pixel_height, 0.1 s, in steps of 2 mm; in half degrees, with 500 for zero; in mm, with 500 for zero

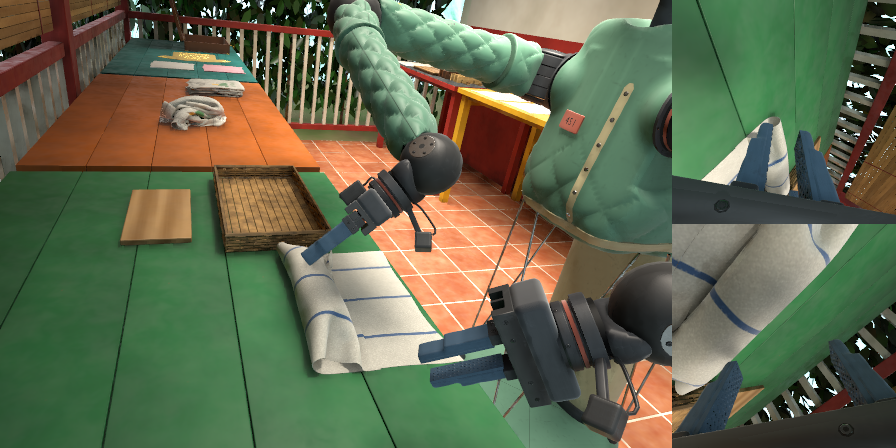R 6 331 581, -73 66 -20, -10 -39 -92, 80. L 139 322 357, -82 54 19, -53 -84 12, 22. Camera 1226, 5 44 90, 99 -11 0

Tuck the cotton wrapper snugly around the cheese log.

R319250447491510492500 L435363452
